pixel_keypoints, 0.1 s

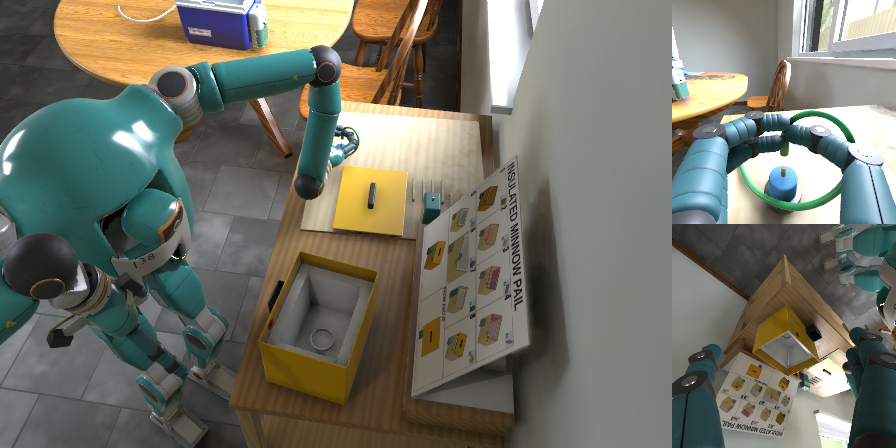R -261 154 805, 25 46 85, -60 -61 51, 126, tips 0 -75 146, 12 74 147, -12 74 147. L 18 -261 1551, 37 -70 61, 93 31 -21, 0, tips 0 10 130, 12 -3 130, -12 -8 130. Base. Camera 1942, 0 -64 -77

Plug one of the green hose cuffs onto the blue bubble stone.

L489400501t500490493i500508495m500509495 B500500500
